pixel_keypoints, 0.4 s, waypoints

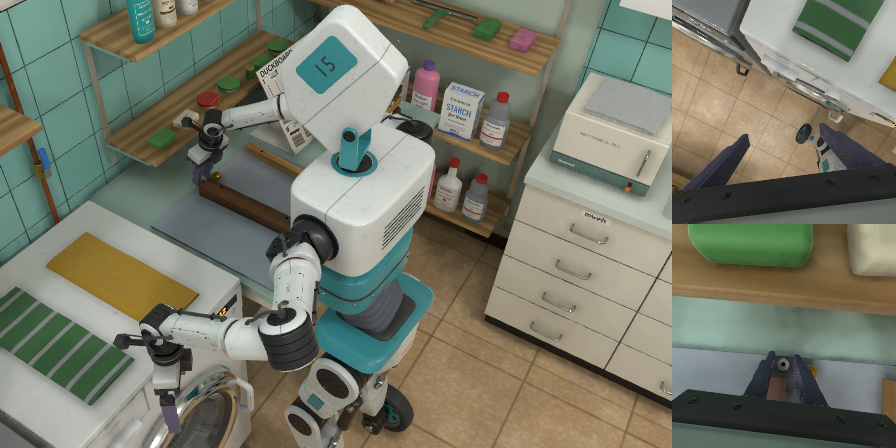R -418 -145 2126, -30 54 79, 57 -56 60, 34. L -338 370 1459, -4 71 70, -9 -70 71, 128. Base. Camera 2254, 5 -71 -71

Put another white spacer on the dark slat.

R372397504359439503371426503 L334710500344714500339805500 B500500500
